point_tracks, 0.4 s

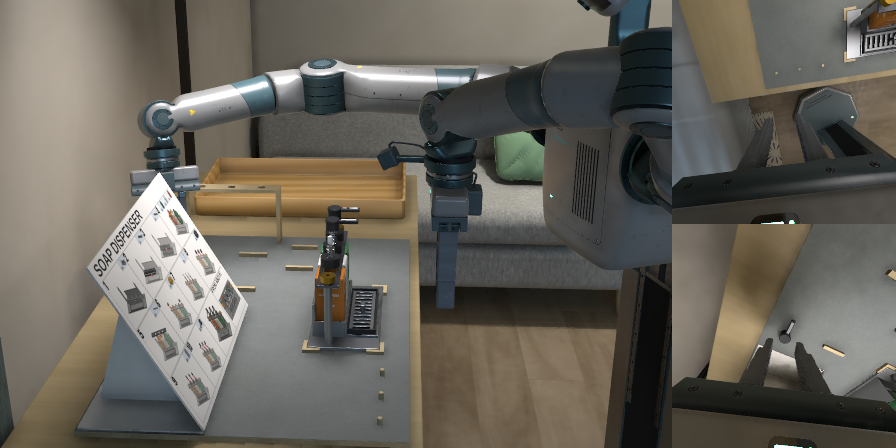R -317 57 1872, 8 99 8, 97 -10 23, 39. L 155 96 1374, 1 93 37, 7 -37 93, 40. Base. Camera 1661, -1 -93 -37
0: (164.9, 190.9, 1.862)
1: (155.7, 254.3, 1.865)
2: (186.3, 251.0, 1.878)
10: (446.9, 211.8, 1.330)
11: (443.2, 281.7, 1.402)
12: (444.4, 300.0, 1.347)
base: (0.000, 0.000, 0.000)

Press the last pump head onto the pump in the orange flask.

0: (169.0, 221.0, 1.867)
1: (159.9, 284.2, 1.870)
2: (190.4, 280.7, 1.884)
10: (446.7, 212.0, 1.330)
11: (443.0, 281.8, 1.402)
12: (444.2, 300.1, 1.347)
